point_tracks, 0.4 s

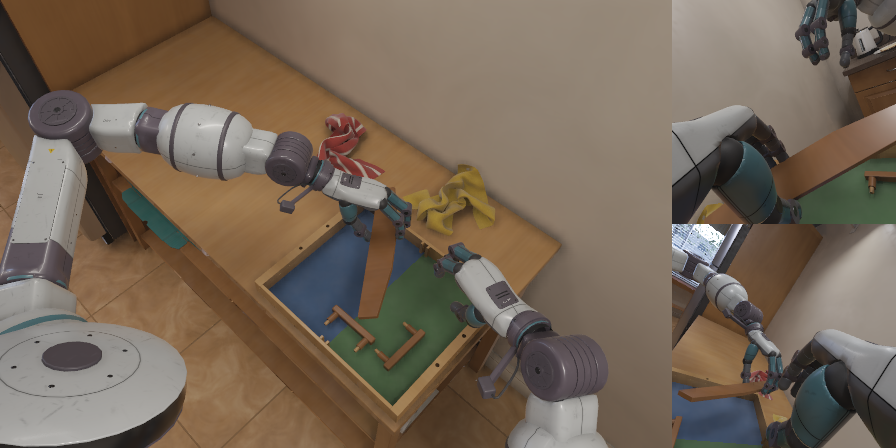R 200 112 936, -21 12 97, -32 -95 5, 46, tips 22 25 153, 30 91 155, 6 91 154. L 99 17 1142, 41 67 62, -89 16 42, 50, tips 21 -23 153, 30 -93 155, 6 -94 154. Base. Camera 1114, -1 -59 -81
0: (483.7, 287.9, 0.819)
1: (457.0, 306.0, 0.934)
2: (444.6, 269.8, 0.937)
3: (0.022, 0.025, 0.153)
4: (0.030, 0.091, 0.155)
5: (0.006, 0.091, 0.154)
10: (360.1, 190.9, 1.067)
11: (366.5, 233.5, 1.156)
12: (397.4, 228.5, 1.127)
13: (0.021, -0.023, 0.153)
14: (0.030, -0.093, 0.155)
15: (0.006, -0.094, 0.154)
base: (0.000, 0.000, 0.000)

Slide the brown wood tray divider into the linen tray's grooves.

0: (469.6, 280.0, 0.829)
1: (439.6, 295.4, 0.944)
2: (424.8, 261.1, 0.941)
4: (0.029, 0.091, 0.155)
10: (355.0, 188.4, 1.072)
11: (369.7, 232.8, 1.149)
12: (392.1, 230.5, 1.116)
13: (0.023, -0.047, 0.148)
14: (0.029, -0.077, 0.152)
15: (0.006, -0.085, 0.152)
